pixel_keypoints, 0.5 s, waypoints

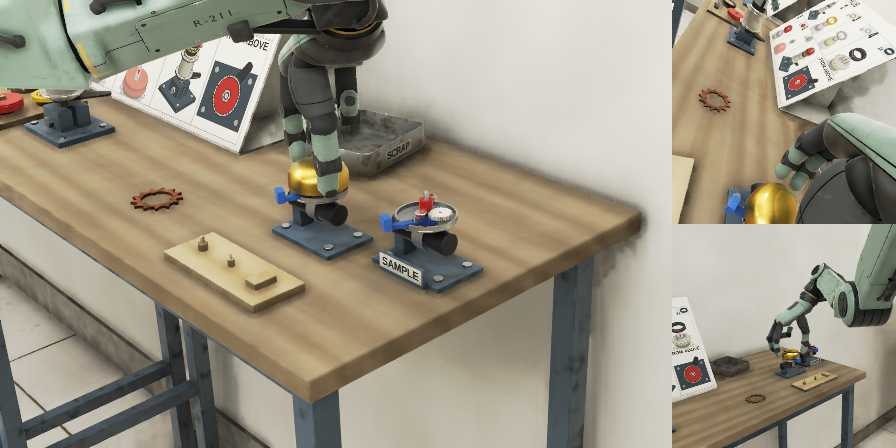R -18 -61 1051, 5 90 44, -22 -41 88, 66, tips 19 14 149, 31 99 150, 8 98 150, -13 48 79. Camera 484, -5 -90 -43

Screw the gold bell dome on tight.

R473226501500423510461389492t500509499i500494499m500495499r500500498
